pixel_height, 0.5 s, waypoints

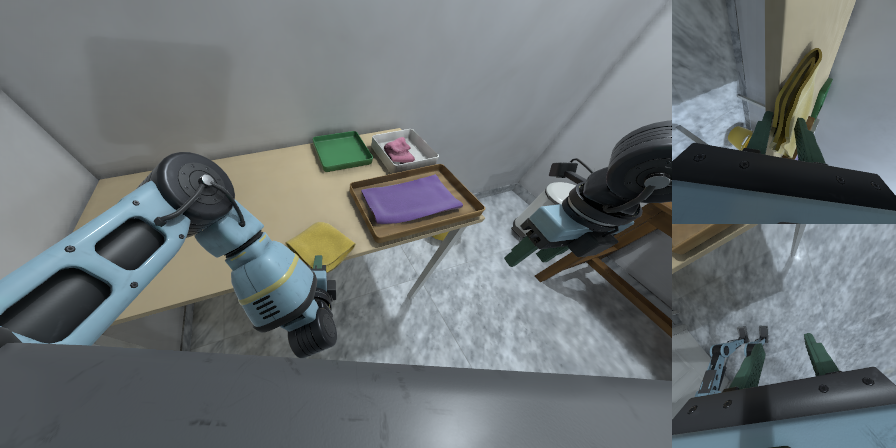R 355 360 209, 0 100 0, 99 0 14, 55. L -46 544 287, -2 44 90, -1 -90 44, 32. Base. Head 3 52. Camera 562, 0 78 62, 100 0 0

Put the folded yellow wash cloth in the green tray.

R528256203500501500500 L318266014500500500494 B500500500
